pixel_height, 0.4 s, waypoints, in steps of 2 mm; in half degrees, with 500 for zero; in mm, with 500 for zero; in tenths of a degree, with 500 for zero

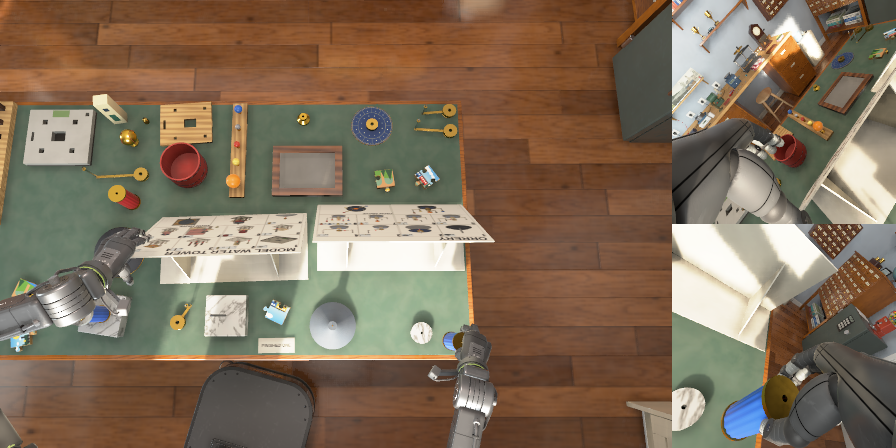R 300 1149 -62, 1 100 0, 40 0 92, 35, tips 13 15 104, 21 63 105, 5 63 105, -8 34 49, -18 33 44. L -417 957 117, 0 100 0, -26 0 -97, 81, tips 13 10 103, 18 -89 104, 3 -90 105, -11 -90 102, -24 -88 86. Base. Camera 2115, 0 98 20, 100 0 0

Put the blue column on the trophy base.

R435339528500477501484t502524493i498488497m499487496r500501498l500501499 L137258579500500500500 B500500500
